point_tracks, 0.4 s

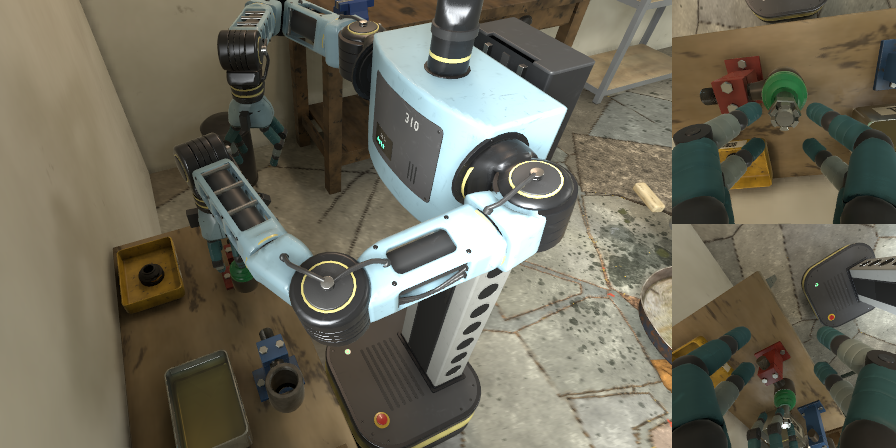R -163 -147 903, 0 69 72, 99 7 -7, 56, tips 19 -36 131, 19 36 131, -19 37 131, -19 -36 131. L -200 56 809, 0 69 72, 28 69 -66, 37, tips 19 27 131, 19 -27 131, -19 -26 131, -19 26 131. Base. Camera 778, 0 -69 -72
0: (248.7, 101.6, 0.817)
1: (239.5, 151.9, 0.906)
2: (274.9, 154.0, 0.900)
3: (0.019, -0.036, 0.131)
4: (0.019, 0.036, 0.131)
5: (-0.019, 0.037, 0.131)
6: (-0.019, -0.036, 0.131)
10: (215.4, 206.8, 0.723)
11: (230.3, 264.1, 0.791)
12: (226.7, 241.7, 0.828)
13: (0.019, 0.027, 0.131)
14: (0.019, -0.027, 0.131)
15: (-0.019, -0.026, 0.131)
16: (-0.019, 0.026, 0.131)
base: (0.000, 0.000, 0.000)

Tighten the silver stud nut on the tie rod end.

0: (248.7, 101.7, 0.816)
1: (239.4, 151.9, 0.906)
2: (275.0, 154.1, 0.900)
5: (-0.019, 0.036, 0.131)
10: (215.5, 206.9, 0.723)
11: (229.4, 257.8, 0.801)
12: (227.8, 247.7, 0.818)
13: (0.019, 0.015, 0.131)
14: (0.019, -0.015, 0.131)
15: (-0.019, -0.015, 0.131)
16: (-0.019, 0.015, 0.131)
